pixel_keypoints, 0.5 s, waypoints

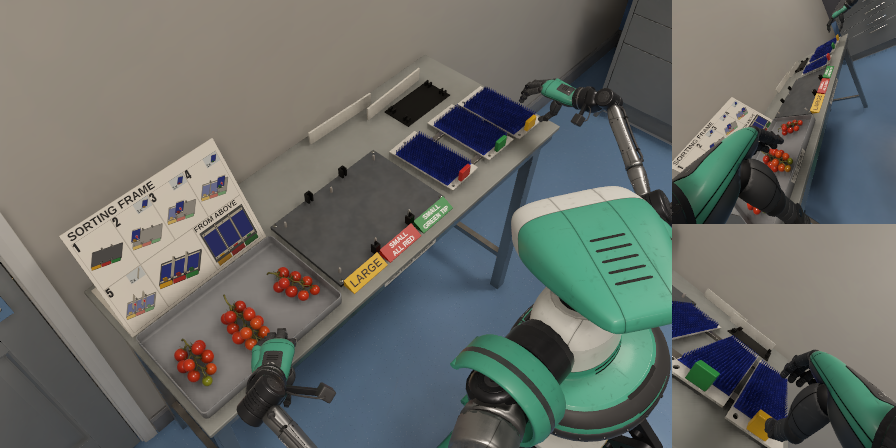R 562 -330 1817, -33 30 90, -67 -74 0, 60, tips 15 9 124, 21 84 126, 4 85 125, -12 85 122, -27 92 108. L -92 282 1225, 5 48 87, -1 87 -48, 96, tips 15 12 123, 21 -106 124, 4 -106 125, -13 -107 122, -28 -104 102. Base. Camera 2189, -5 -63 -78

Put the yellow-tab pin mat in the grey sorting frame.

R720298501701341501687316501t500508500i500489500m500489500r500490500l500486501 L444688500 B500500500
